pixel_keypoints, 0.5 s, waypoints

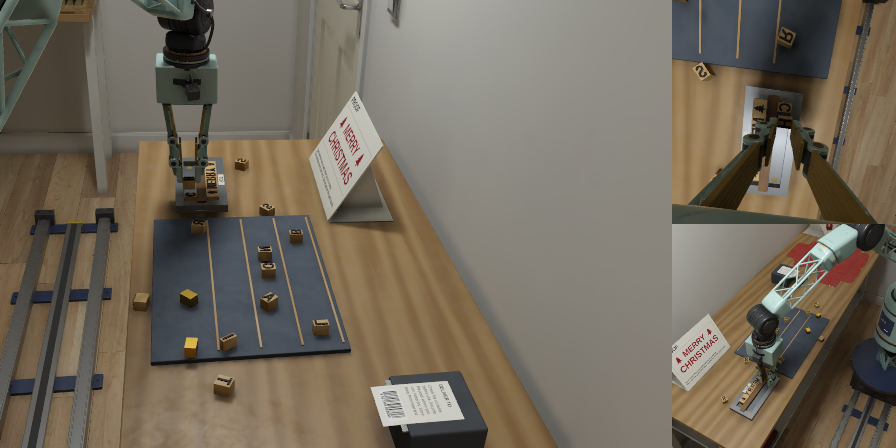R -311 -115 1628, -8 86 51, -98 2 -19, 24. Base. Camera 820, 7 -86 -51

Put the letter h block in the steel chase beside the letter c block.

R354349503363426502346427503 B500500500
